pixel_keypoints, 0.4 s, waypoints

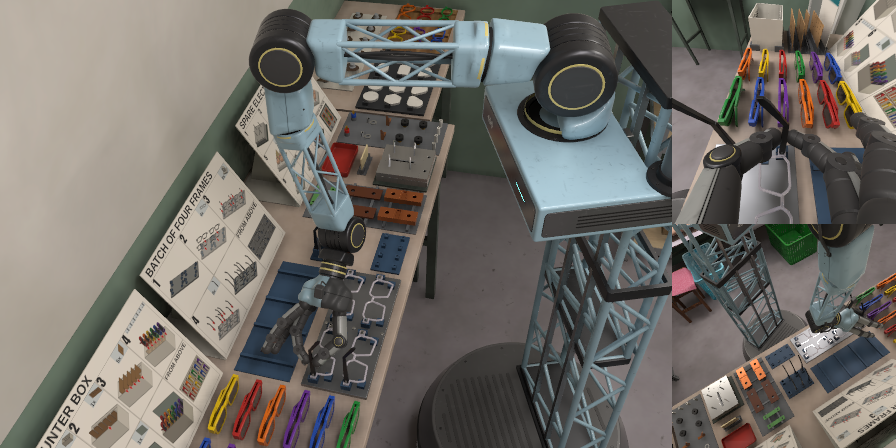R -52 287 1559, -24 96 -12, -95 -20 25, 4, tips 0 -15 176, 30 95 176, 0 13 178, -30 95 176. Camera 1390, -7 -70 -71

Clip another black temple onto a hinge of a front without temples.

R487615501484698499467692501t500491500i500510495m500508500r500510495
